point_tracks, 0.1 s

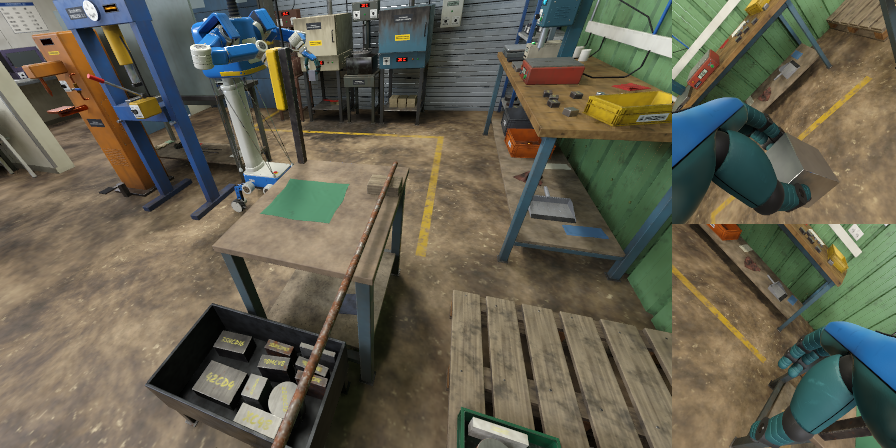R -300 -813 1658, 8 79 61, 96 9 -25, 65, tips 15 6 125, 22 87 125, 4 87 125. L -163 -1060 1956, 9 79 61, -94 -14 32, 44, tips 15 -19 124, 21 -78 125, 4 -79 125. Base. Camera 1364, -8 -79 -61
0: (280.2, 62.6, 1.585)
1: (277.7, 85.9, 1.669)
2: (290.9, 85.4, 1.647)
3: (0.015, 0.006, 0.125)
4: (0.022, 0.087, 0.125)
5: (0.004, 0.087, 0.125)
10: (309.3, 51.3, 1.883)
11: (307.5, 71.4, 1.966)
12: (315.9, 71.1, 1.946)
13: (0.015, -0.019, 0.124)
14: (0.021, -0.078, 0.125)
15: (0.004, -0.079, 0.125)
base: (0.000, 0.000, 0.000)

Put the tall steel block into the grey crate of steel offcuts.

0: (280.2, 62.7, 1.585)
1: (277.7, 86.0, 1.668)
2: (291.0, 85.5, 1.647)
3: (0.015, 0.007, 0.125)
4: (0.021, 0.087, 0.125)
10: (309.2, 50.6, 1.880)
11: (308.4, 70.8, 1.961)
12: (314.8, 70.6, 1.945)
13: (0.017, -0.047, 0.116)
14: (0.020, -0.059, 0.121)
15: (0.004, -0.068, 0.122)
base: (-0.020, -0.032, 0.002)
